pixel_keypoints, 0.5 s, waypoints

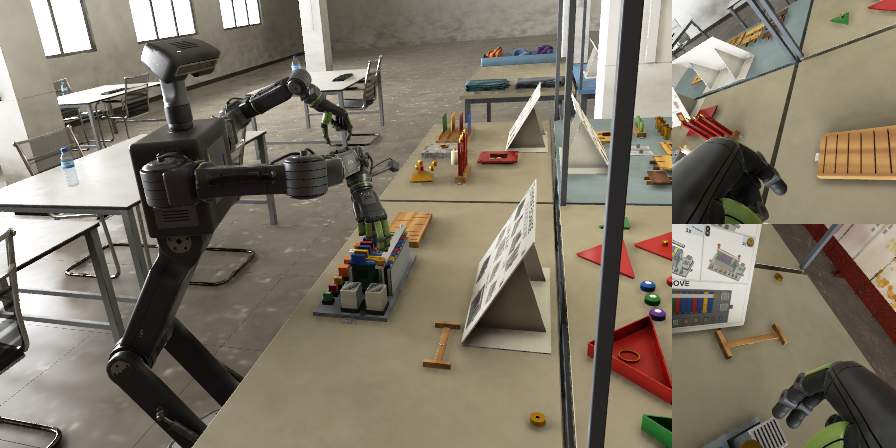R 108 48 1454, 10 93 36, 26 33 -91, 45, tips 15 17 125, 24 76 126, 6 76 125, -10 40 66, -22 40 59. L 7 -283 1883, 10 93 36, -96 19 -23, 35, tips 15 -12 124, 15 -81 126, 6 -43 74, -10 -41 66, -22 -39 59. Base. Camera 756, -10 -93 -36

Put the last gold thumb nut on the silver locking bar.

R536461500536520498543532502t500499500i500501500m500500501r500500500l500500500 L497317500494372500507369499t500500500m500500500r500500500l500500500 B547465566
